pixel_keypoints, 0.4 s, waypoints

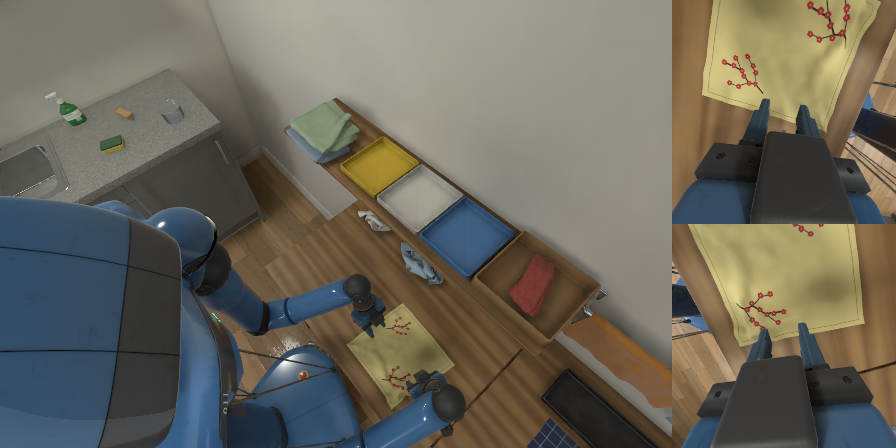R 236 458 958, -7 26 96, 88 -44 18, 40. L 126 330 1052, 30 70 65, -74 60 -31, 40. Base. Camera 1138, -9 -54 -84

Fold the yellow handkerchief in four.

R595739558573738548587720551 L537627543537664542551648538 B500500500
